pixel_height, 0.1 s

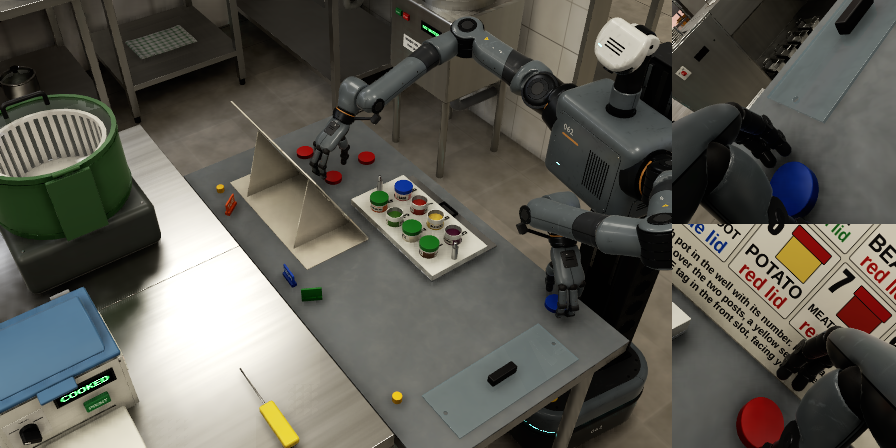R -48 1300 1625, 0 100 0, -76 0 -65, 66, tips 16 6 124, 27 88 125, 6 88 125, -13 40 67. L 483 1329 1139, -1 100 0, -18 0 98, 63, tips 16 -7 124, 27 -87 124, 6 -87 124, -13 -41 66. Base. Camera 1349, -2 68 73, 100 3 0

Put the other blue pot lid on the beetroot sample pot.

R332166048500500500501t500500500i500500500m500500500r500500500 L555300017500500500493t501493500i500504500m500503500r500500500 B500500500
